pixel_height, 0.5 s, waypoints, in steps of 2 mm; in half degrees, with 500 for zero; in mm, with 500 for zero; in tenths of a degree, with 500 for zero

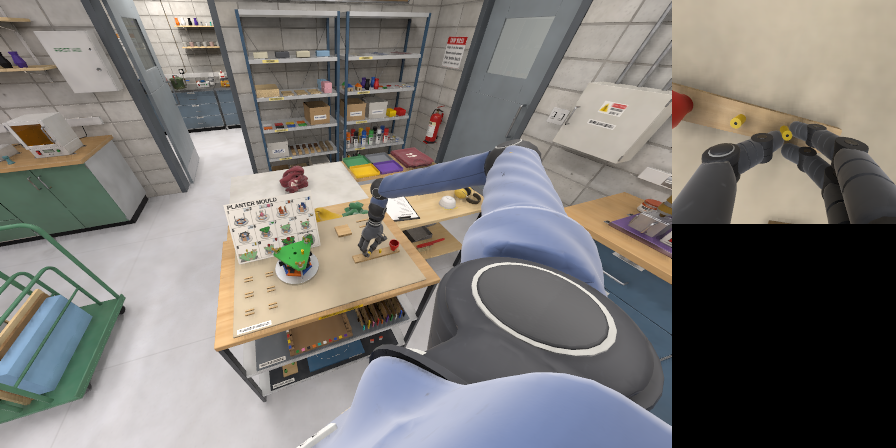R 165 846 773, -5 100 -4, -86 -6 -51, 1, tips 0 -12 176, 15 16 178, -15 7 176. Base. Camera 1752, 0 65 76, 100 0 0

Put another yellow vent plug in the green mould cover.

R368246466500500500499t500505498i500494498m500500500 B500500500
